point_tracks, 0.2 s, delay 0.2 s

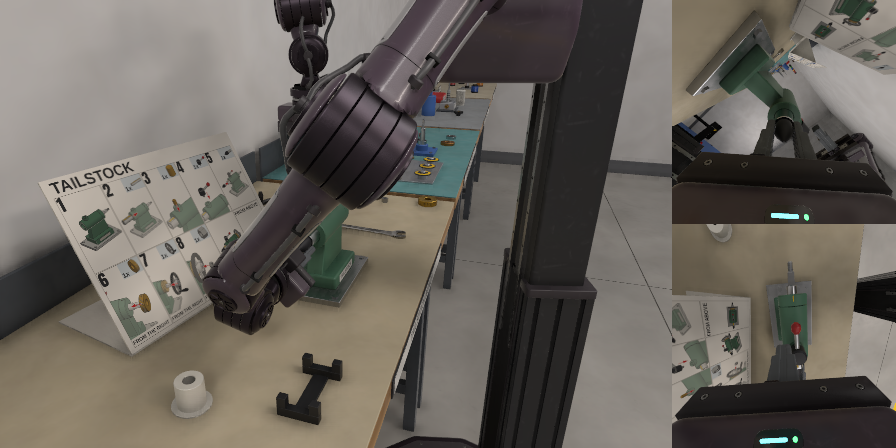R -46 -102 939, 0 92 38, 94 12 -30, 0. L -61 38 876, 33 -36 87, -67 -74 -6, 24. Base. Camera 494, 0 -92 -38
0: (309.2, 104.7, 0.893)
1: (305.7, 168.6, 0.942)
2: (315.6, 169.6, 0.936)
10: (270.6, 275.6, 0.772)
11: (292.1, 235.3, 0.875)
12: (308.9, 253.7, 0.878)
base: (0.000, 0.000, 0.000)

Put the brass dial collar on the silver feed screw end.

0: (309.1, 104.7, 0.893)
1: (305.7, 168.6, 0.942)
2: (315.5, 169.6, 0.936)
10: (271.2, 274.9, 0.775)
11: (289.8, 231.6, 0.877)
12: (312.4, 256.6, 0.881)
